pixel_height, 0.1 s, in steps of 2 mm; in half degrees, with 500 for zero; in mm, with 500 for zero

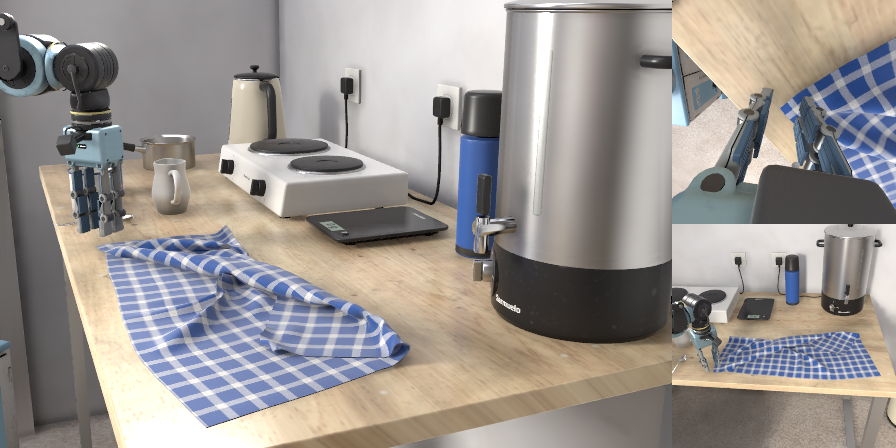R -395 347 1289, 0 100 0, 90 0 -43, 35. Camera 1273, 0 26 96, 100 0 0

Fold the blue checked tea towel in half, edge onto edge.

R106203479501514500510
